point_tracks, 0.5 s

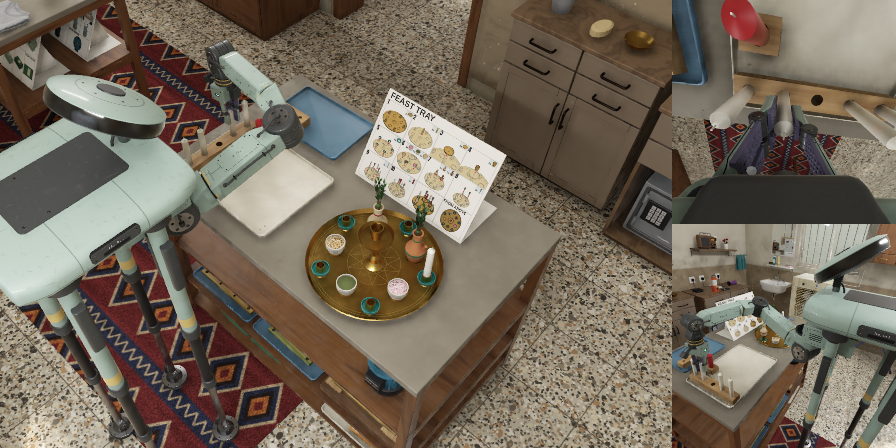R -342 -348 2165, 0 63 78, -57 64 -52, 18. Base. Camera 2377, 1 -63 -78
0: (225.0, 86.7, 2.072)
1: (233.4, 112.7, 2.175)
2: (225.8, 119.1, 2.155)
base: (0.000, 0.000, 0.000)

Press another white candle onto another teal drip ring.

0: (223.8, 70.3, 2.011)
1: (231.7, 98.4, 2.112)
2: (225.5, 103.6, 2.096)
